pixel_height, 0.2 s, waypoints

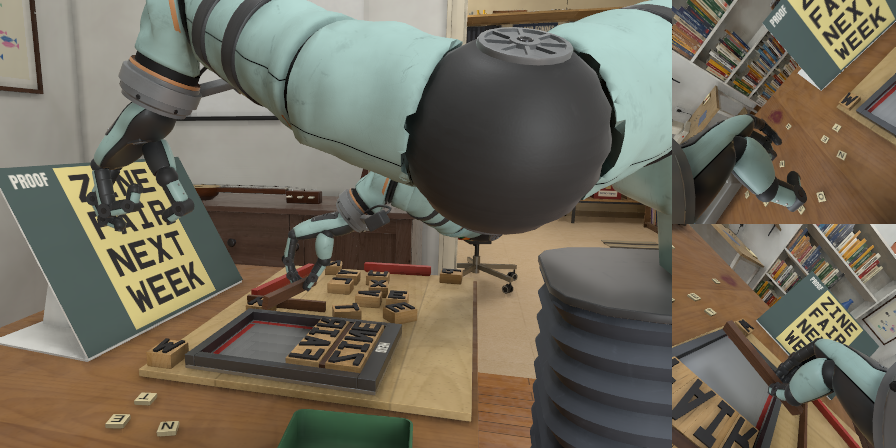R -50 208 716, -22 98 2, -94 -21 26, 3, tips 14 31 104, 18 47 105, 3 45 105. L -175 86 464, 16 99 -4, 95 -16 -26, 27, tips 13 -12 90, 13 -67 92, 5 -37 62. Base. Camera 313, 0 17 99, 100 0 0

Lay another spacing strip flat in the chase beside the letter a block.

R296286097499496488497t500513495i499493497m500494497 L118225235502501510501t500500500i500500500m500499500 B500500500
